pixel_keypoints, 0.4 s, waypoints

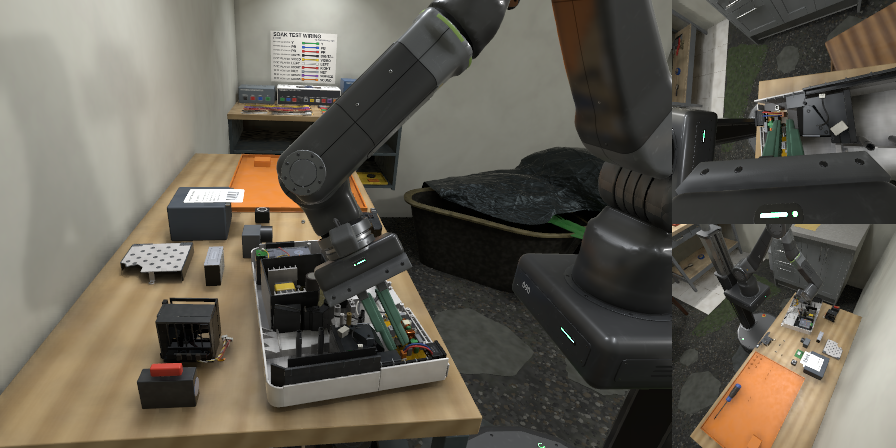R 73 142 511, 44 90 2, -90 44 -4, 6. Camera 379, 5 -91 -41

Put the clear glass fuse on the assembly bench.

R516541501563663500550673501
